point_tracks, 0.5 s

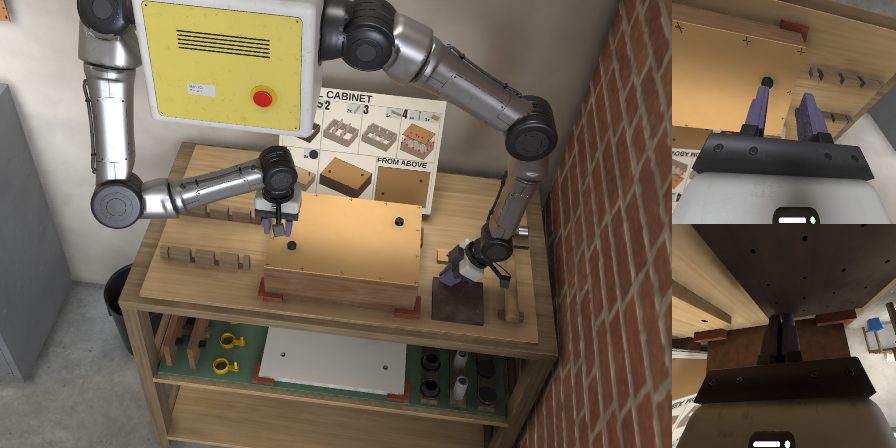R 274 131 1771, -54 53 65, -12 72 -69, 3. L -129 5 1622, -5 69 72, -99 -12 4, 36. Base. Camera 1416, 5 -69 -73
0: (480.1, 251.7, 1.694)
1: (447.1, 273.0, 1.779)
2: (447.0, 280.1, 1.764)
10: (277.1, 186.3, 1.536)
11: (265.1, 223.7, 1.624)
12: (289.9, 226.6, 1.621)
base: (0.000, 0.000, 0.000)

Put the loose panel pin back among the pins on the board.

0: (480.1, 251.9, 1.695)
1: (447.1, 272.8, 1.782)
2: (447.0, 280.6, 1.765)
10: (277.2, 186.3, 1.535)
11: (265.2, 223.6, 1.623)
12: (290.0, 226.6, 1.621)
